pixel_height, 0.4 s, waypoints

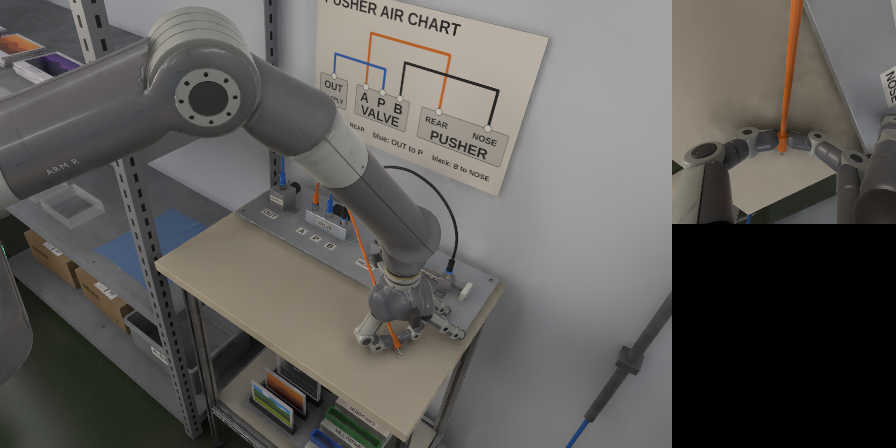R 154 748 582, 7 100 2, 94 -7 32, 7, tips 0 -18 156, 30 122 159, 0 13 158, -30 121 160. Camera 752, 3 63 78, 100 -5 0

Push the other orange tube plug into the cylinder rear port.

R394341002500500500493t500513493i500490508m500479487r500490508
